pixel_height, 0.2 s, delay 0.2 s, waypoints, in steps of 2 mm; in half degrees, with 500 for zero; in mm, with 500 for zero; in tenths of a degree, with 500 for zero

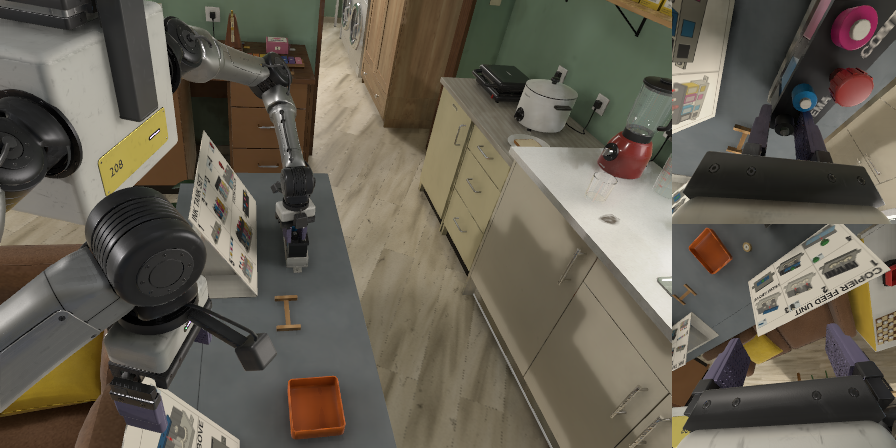R -125 430 277, 0 100 0, -20 0 -98, 94. L -29 825 979, 1 100 0, 91 -1 42, 31. Base. Camera 1791, 7 62 78, 99 -10 0

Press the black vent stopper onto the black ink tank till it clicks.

R171370681 L293226493501500501499 B500500500
